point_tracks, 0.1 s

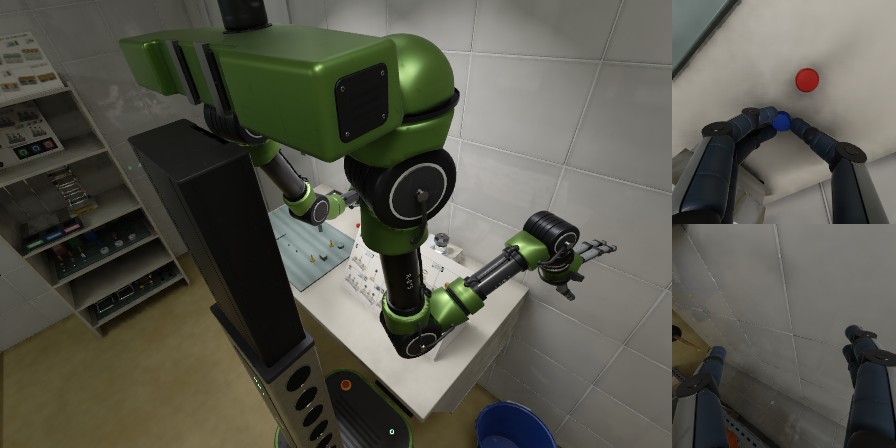R 611 116 782, 88 16 45, 33 -88 -34, 126, tips 0 -75 146, 12 74 147, -12 74 147. L 151 4 1466, 12 81 57, 3 -58 82, 13, tips 0 15 145, 12 -15 146, -12 -15 146. Base. Camera 939, -12 -78 -61
0: (558.1, 266.1, 0.728)
1: (568.9, 295.0, 0.807)
2: (604.5, 245.0, 0.758)
3: (0.000, -0.075, 0.146)
4: (0.012, 0.074, 0.147)
5: (-0.012, 0.074, 0.147)
10: (366.4, 201.6, 1.398)
11: (367.8, 221.9, 1.480)
12: (368.2, 226.1, 1.453)
13: (0.000, 0.015, 0.145)
14: (0.012, -0.015, 0.146)
15: (-0.012, -0.015, 0.146)
base: (0.000, 0.000, 0.000)

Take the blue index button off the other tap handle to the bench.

0: (558.3, 266.1, 0.728)
1: (568.9, 295.0, 0.807)
2: (604.6, 245.0, 0.757)
10: (366.3, 199.7, 1.392)
11: (367.7, 219.9, 1.475)
12: (368.2, 224.6, 1.445)
13: (0.000, 0.018, 0.145)
14: (0.012, -0.018, 0.146)
15: (-0.012, -0.018, 0.146)
